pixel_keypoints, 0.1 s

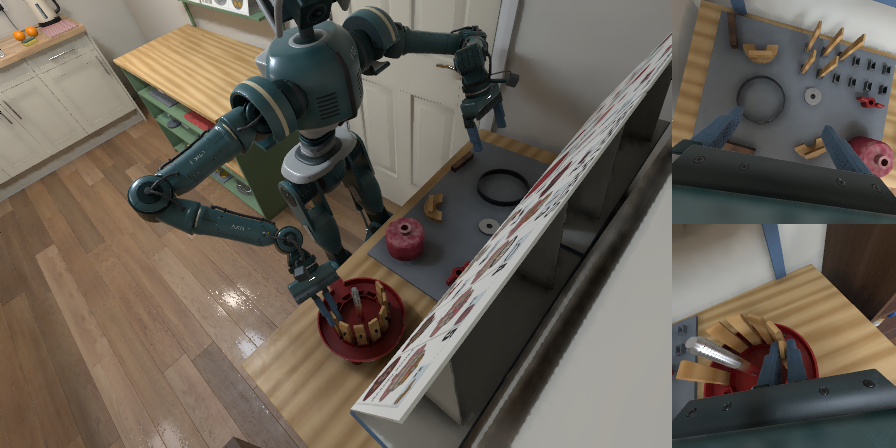R -4 217 799, 51 86 0, -84 50 -23, 9. L 420 -243 944, 45 76 47, -69 62 -36, 110. Base. Camera 1701, -16 -63 -76

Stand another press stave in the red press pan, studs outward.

R471572500506631502489647498 L641305500 B500500500
